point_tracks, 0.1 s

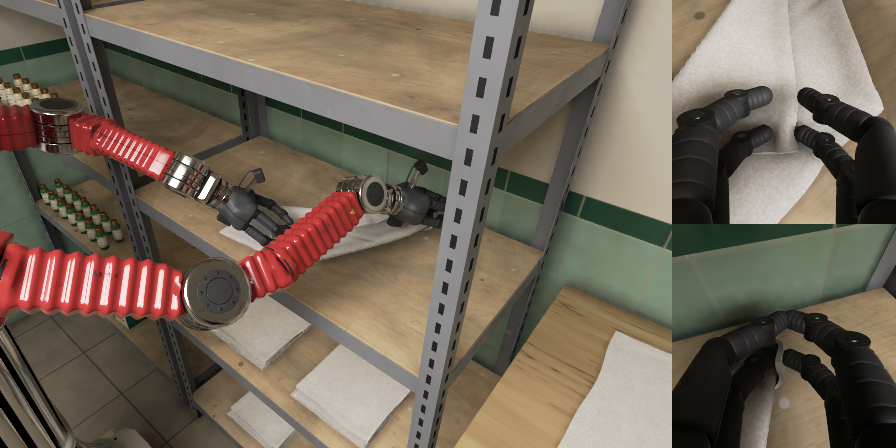R 226 -32 1022, 76 9 64, 52 49 -69, 0, tips 18 -2 147, 18 7 148, -18 4 146, -18 -9 149. L -112 15 1019, 72 45 53, 23 56 -79, 19, tips 18 18 146, 18 -17 147, -18 -17 146, -18 17 147. Camera 1580, 0 -82 -58
0: (403.0, 201.4, 0.945)
1: (437.5, 206.0, 1.029)
2: (443.8, 210.4, 1.015)
3: (0.018, -0.002, 0.147)
4: (0.018, 0.007, 0.148)
5: (-0.018, 0.004, 0.146)
6: (-0.018, -0.009, 0.149)
10: (235.6, 203.6, 0.956)
11: (283.6, 235.4, 1.004)
12: (281.1, 224.9, 1.035)
13: (0.018, 0.018, 0.146)
14: (0.018, -0.017, 0.147)
15: (-0.018, -0.017, 0.146)
16: (-0.018, 0.017, 0.147)

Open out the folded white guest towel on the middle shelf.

0: (403.1, 201.5, 0.945)
1: (437.6, 206.1, 1.029)
2: (443.9, 210.4, 1.015)
3: (0.018, 0.029, 0.124)
4: (0.018, -0.037, 0.112)
5: (-0.018, -0.036, 0.115)
6: (-0.018, 0.038, 0.112)
10: (235.9, 203.1, 0.960)
11: (283.4, 233.8, 1.011)
12: (281.4, 225.6, 1.035)
13: (0.018, 0.014, 0.147)
14: (0.018, -0.012, 0.147)
15: (-0.018, -0.013, 0.147)
16: (-0.018, 0.011, 0.147)
